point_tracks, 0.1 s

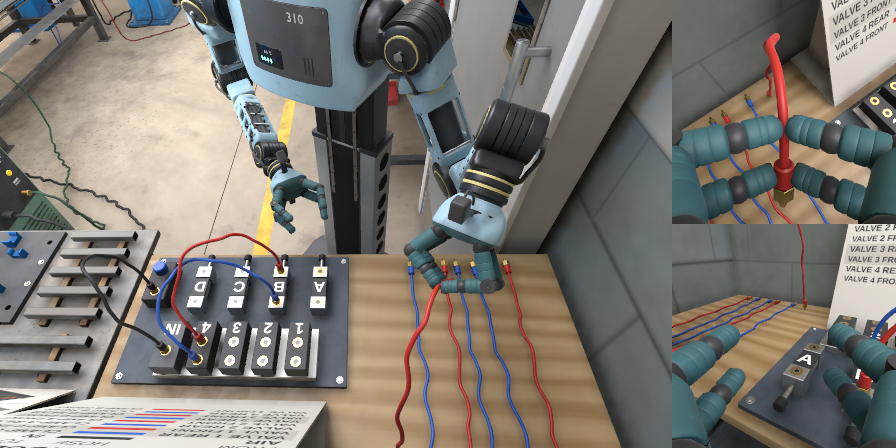R -63 -18 824, 45 69 -57, -89 37 -25, 60, tips 18 -38 131, 19 39 131, -19 39 131, -19 -38 131. L 133 93 501, -35 92 14, -78 -38 50, 0, tips 19 8 108, 19 -8 107, -19 -11 107, -19 12 108. Base. Camera 1591, -6 -64 -77
0: (284.7, 179.4, 0.892)
1: (322.6, 207.8, 0.834)
2: (288.1, 221.5, 0.814)
3: (0.018, -0.038, 0.131)
4: (0.019, 0.039, 0.131)
5: (-0.019, 0.039, 0.131)
6: (-0.019, -0.038, 0.131)
10: (475.4, 208.4, 0.484)
11: (430.9, 291.0, 0.506)
12: (445.1, 298.2, 0.496)
13: (0.019, 0.008, 0.108)
14: (0.019, -0.008, 0.107)
15: (-0.019, -0.011, 0.107)
16: (-0.019, 0.012, 0.108)
base: (0.000, 0.000, 0.000)

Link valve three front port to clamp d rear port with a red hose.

0: (284.5, 179.5, 0.893)
1: (322.3, 207.9, 0.834)
2: (287.9, 221.6, 0.814)
6: (-0.019, -0.039, 0.131)
10: (489.6, 192.4, 0.465)
11: (436.7, 276.7, 0.480)
12: (450.9, 284.6, 0.468)
13: (0.019, 0.001, 0.103)
14: (0.019, 0.002, 0.099)
15: (-0.019, -0.001, 0.100)
16: (-0.019, 0.001, 0.101)
